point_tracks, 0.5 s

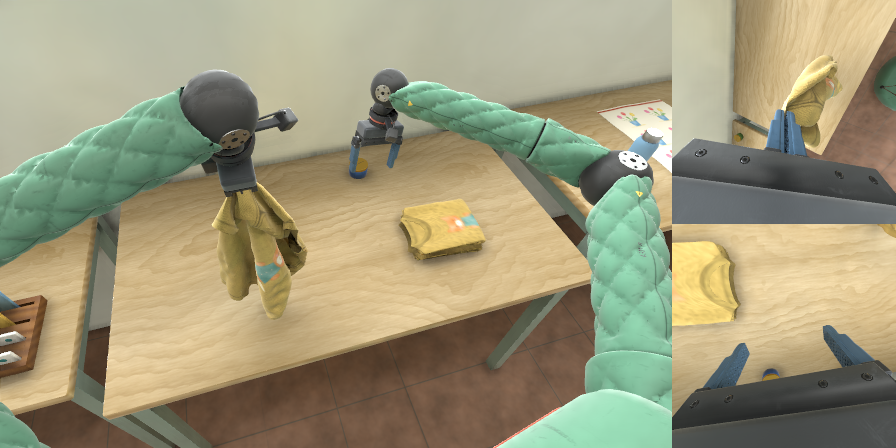R 96 -158 1042, -14 76 64, -91 16 -38, 104. L -160 -75 653, -12 27 95, 25 94 -24, 2. Base. Camera 1725, 0 -64 -77
0: (380.5, 122.3, 0.966)
1: (390.9, 161.6, 1.066)
2: (350.2, 166.1, 1.019)
10: (229.8, 144.8, 0.539)
11: (240.9, 184.3, 0.651)
12: (238.3, 172.1, 0.656)
base: (0.000, 0.000, 0.000)

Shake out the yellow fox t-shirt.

0: (382.9, 134.1, 0.958)
1: (386.0, 181.2, 1.037)
2: (344.7, 172.8, 0.994)
10: (229.8, 144.7, 0.539)
11: (241.0, 184.9, 0.650)
12: (238.1, 171.4, 0.656)
